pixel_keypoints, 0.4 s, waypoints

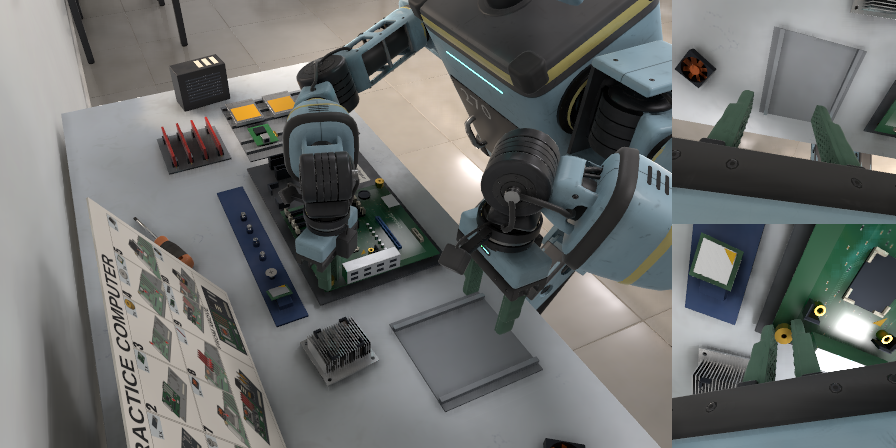R -12 89 938, 2 75 67, 50 -58 64, 16. L 194 102 722, 1 75 66, -40 -60 69, 60. Base. Camera 732, -2 -75 -66

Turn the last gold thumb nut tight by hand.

R490499499484585505500573493 L667515500 B500500500
